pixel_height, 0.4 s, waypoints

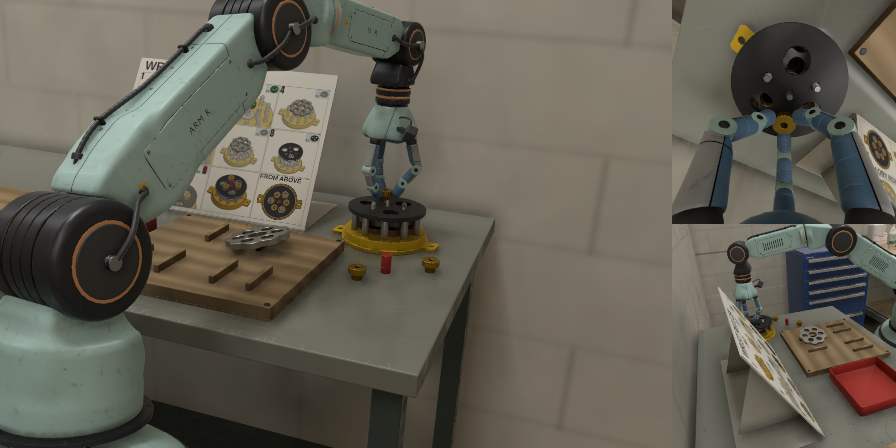R 106 322 1217, 0 100 0, -97 0 23, 22, tips 0 -19 146, 17 10 146, -16 10 146. Base. Camera 409, 2 31 95, 100 -6 0

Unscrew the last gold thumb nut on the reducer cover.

R385187088499403499502t500498500i502501500m498501500 B500500500
